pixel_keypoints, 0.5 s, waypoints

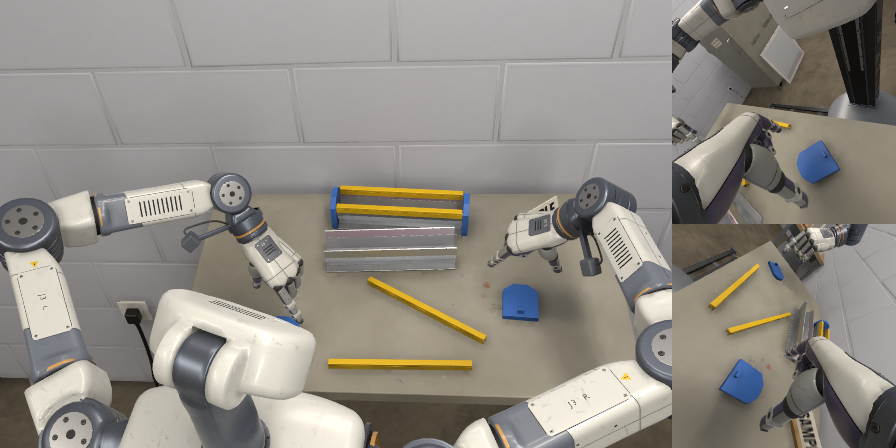R 342 74 1336, 11 52 85, -98 -8 18, 70, tips 15 -11 123, 15 104 124, 6 44 74, -10 40 66, -22 39 60. L -105 138 1325, 8 68 73, -70 -48 53, 71, tips 15 12 123, 15 -104 124, 6 -43 75, -10 -40 66, -21 -39 60. Camera 1155, -8 -68 -73

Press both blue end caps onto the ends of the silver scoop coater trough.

R658491523673565507637538521t500508502i500491502m500500499r500501500l501500499 L433561513429607510457641515t500494502i500508503m500500499r499500500l500499498
